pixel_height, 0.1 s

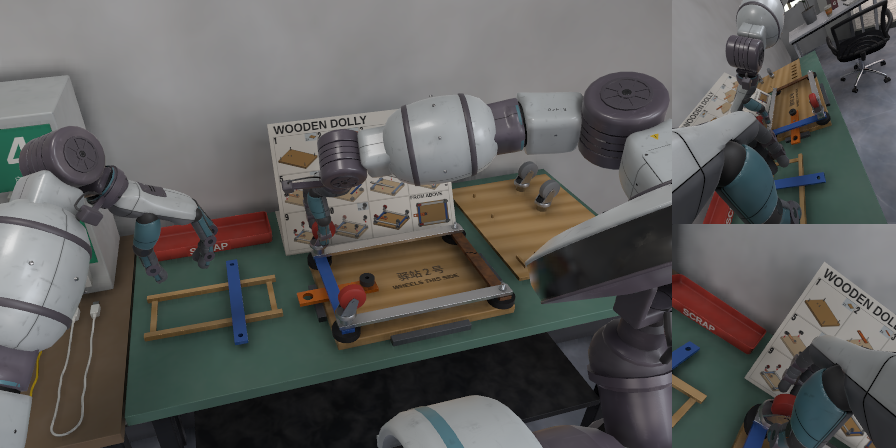R -51 662 938, 0 100 0, -25 0 97, 46, tips 21 25 153, 30 91 155, 6 91 154. L -273 560 701, 0 100 0, -83 0 -56, 50, tips 21 -23 153, 30 -93 155, 6 -93 154. Base. Camera 771, -1 57 82, 100 3 0

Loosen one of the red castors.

R319228110500500500498t500502500i500498500m500499500 L180263211500500500501t500500500i500500500 B500500500
